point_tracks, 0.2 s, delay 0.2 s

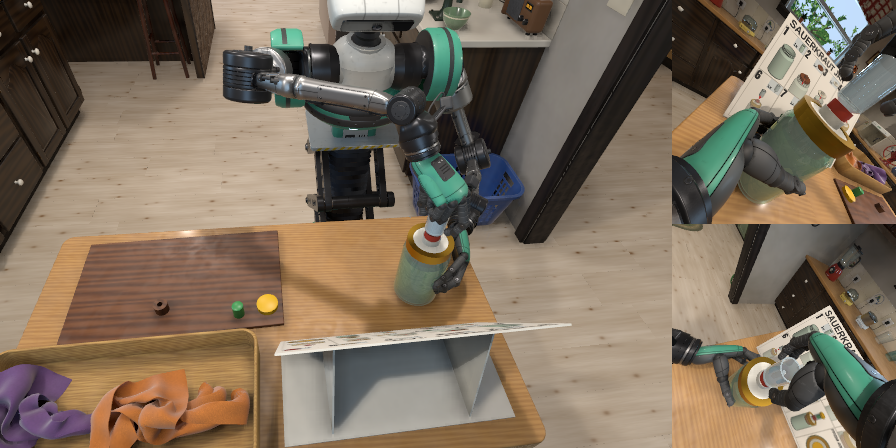R 191 -10 748, -5 69 72, 72 53 -45, 46, tips 15 16 124, 24 77 125, 6 76 125, -10 40 59, -21 39 54. L 191 87 855, -90 41 -17, -42 -67 62, 93, tips 15 8 124, 20 -100 126, 4 -99 126, -13 -98 123, -28 -94 107. Base. Camera 760, 5 -69 -73
0: (453.8, 167.1, 0.661)
1: (422.4, 208.8, 0.763)
2: (451.9, 227.2, 0.733)
3: (0.015, 0.016, 0.124)
4: (0.024, 0.077, 0.125)
5: (0.006, 0.076, 0.125)
6: (-0.010, 0.040, 0.059)
7: (-0.021, 0.039, 0.054)
10: (471.4, 240.5, 0.875)
11: (410.2, 245.3, 0.890)
12: (439.7, 283.9, 0.820)
13: (0.015, 0.008, 0.124)
14: (0.020, -0.100, 0.126)
15: (0.004, -0.099, 0.126)
16: (-0.013, -0.098, 0.123)
17: (-0.028, -0.094, 0.107)
base: (0.000, 0.000, 0.000)

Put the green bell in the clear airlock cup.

0: (456.1, 150.1, 0.634)
1: (425.3, 196.6, 0.734)
2: (451.7, 212.9, 0.708)
3: (0.015, 0.022, 0.124)
4: (0.024, 0.072, 0.125)
5: (0.006, 0.072, 0.125)
6: (-0.010, 0.040, 0.066)
7: (-0.021, 0.039, 0.059)
10: (471.5, 240.7, 0.875)
11: (412.0, 247.8, 0.885)
12: (437.5, 281.3, 0.825)
13: (0.014, -0.019, 0.127)
14: (0.020, -0.091, 0.128)
15: (0.005, -0.083, 0.126)
16: (-0.012, -0.094, 0.123)
17: (-0.028, -0.094, 0.108)
